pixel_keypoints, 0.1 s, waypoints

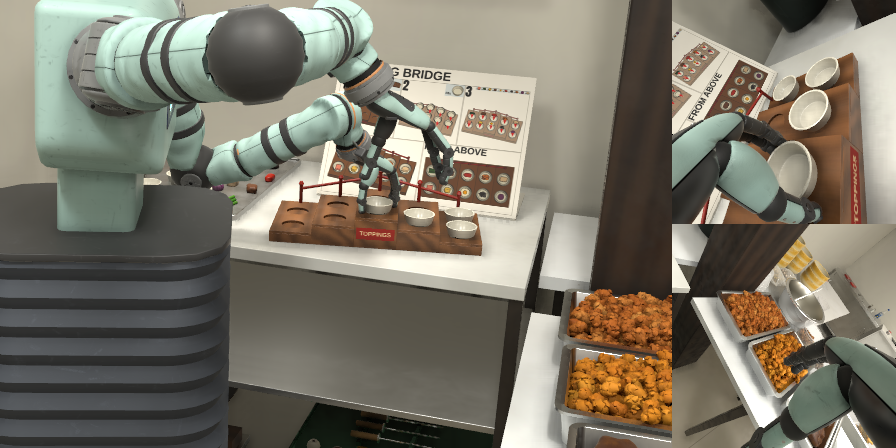R 87 -65 1269, -5 94 33, 100 2 9, 81, tips 13 -10 103, 18 89 104, 3 89 105. L 77 -36 1824, -4 94 33, -79 17 -59, 61, tips 13 -3 105, 18 -76 106, 3 -76 106. Base. Camera 641, 4 -94 -33

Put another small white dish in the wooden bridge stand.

R573286500528422500605425500 L544375500523475499558463501t499502500i500499500m500498500 B500500499
